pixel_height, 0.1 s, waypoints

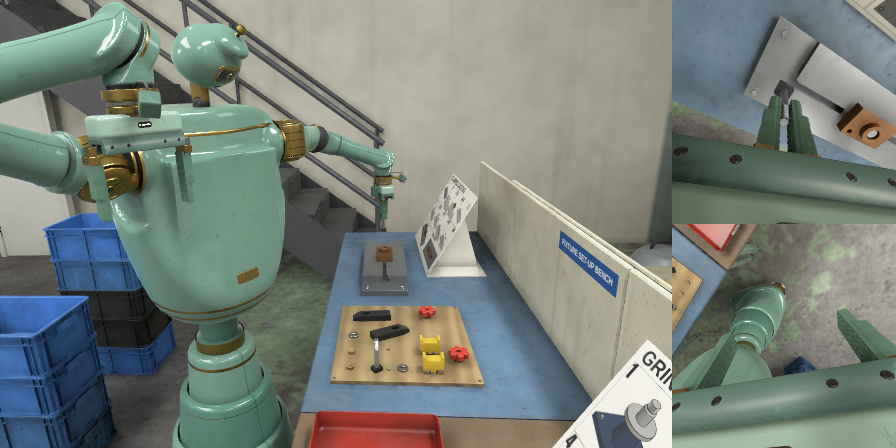R -268 137 609, 0 100 0, -64 0 -76, 110. L 161 457 1629, 0 100 0, 20 0 -98, 9. Base. Camera 588, -1 28 96, 100 4 0

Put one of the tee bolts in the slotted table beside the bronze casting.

R148201451500500500500 L383219111501503500491 B500500500
